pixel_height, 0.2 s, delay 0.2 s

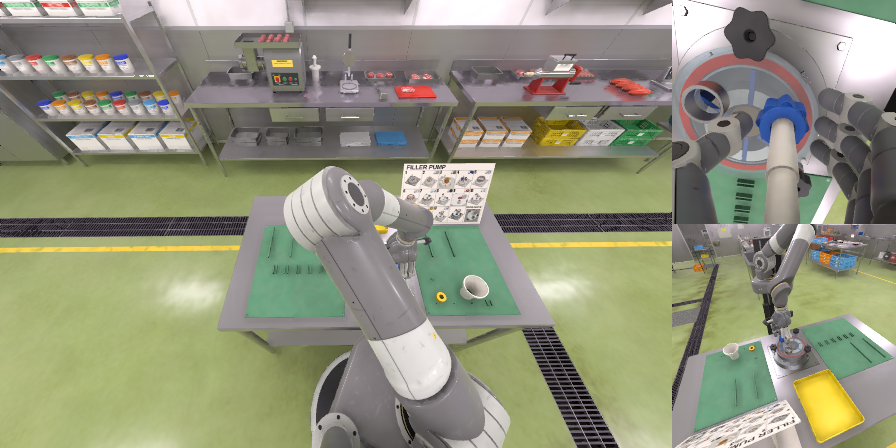R 224 783 397, 0 100 0, 16 0 -99, 63, tips 0 -44 176, 30 41 178, 0 42 178, -30 41 178. Base. Camera 911, 0 80 60, 100 0 0

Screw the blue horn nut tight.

R393263130500404500499t500500500i500500500m500500500r500500500 B500500500
